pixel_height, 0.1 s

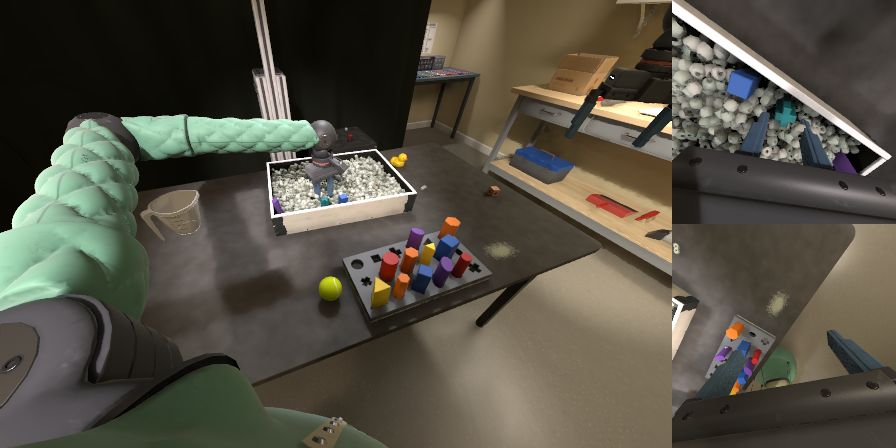R 593 195 495, 0 100 0, 91 0 -41, 110. L -44 469 668, 0 100 0, -80 0 -60, 40. Base. Head 24 42. Camera 594, 0 68 73, 100 0 0

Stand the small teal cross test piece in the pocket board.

R604135399500500500500 L323196112500501500510 B500500500
